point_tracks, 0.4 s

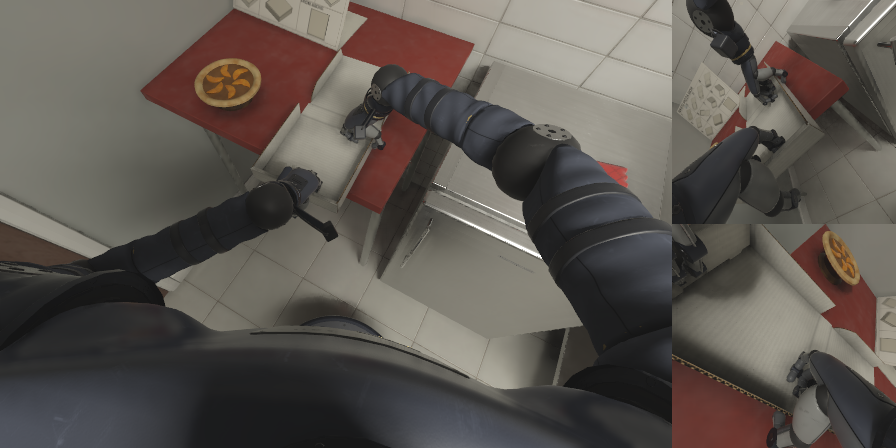R 78 -205 788, 33 44 84, -79 -36 50, 26, tips 16 17 107, 17 72 104, 6 44 74, -10 40 66, -21 39 60. L -77 -49 689, -17 29 94, -45 83 -34, 57, tips 15 -17 125, 26 -90 126, 8 -89 127, -10 -41 66, -21 -39 59. Base. Head 11 66. Camera 1499, 0 -41 -91
0: (351.8, 110.5, 0.688)
1: (372.4, 146.9, 0.776)
2: (357.5, 142.9, 0.800)
3: (0.016, 0.017, 0.107)
4: (0.017, 0.072, 0.104)
5: (0.006, 0.044, 0.074)
6: (-0.010, 0.040, 0.066)
7: (-0.021, 0.039, 0.060)
10: (305.6, 178.7, 0.576)
11: (293.2, 215.2, 0.676)
12: (309.6, 188.0, 0.702)
13: (0.015, -0.017, 0.125)
14: (0.026, -0.090, 0.126)
15: (0.008, -0.089, 0.127)
16: (-0.010, -0.041, 0.066)
17: (-0.021, -0.039, 0.059)
base: (0.000, 0.000, 0.000)
head: (0.185, 1.150)

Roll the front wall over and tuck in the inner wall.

0: (353.7, 118.6, 0.715)
1: (378.2, 153.8, 0.794)
2: (360.8, 149.6, 0.826)
3: (0.015, 0.018, 0.106)
4: (0.011, 0.096, 0.110)
6: (-0.010, 0.040, 0.065)
7: (-0.021, 0.039, 0.059)
10: (303.4, 182.5, 0.579)
11: (293.3, 215.3, 0.681)
12: (305.2, 196.0, 0.701)
14: (0.021, -0.049, 0.117)
15: (0.005, -0.055, 0.116)
16: (-0.010, -0.040, 0.066)
17: (-0.021, -0.039, 0.060)
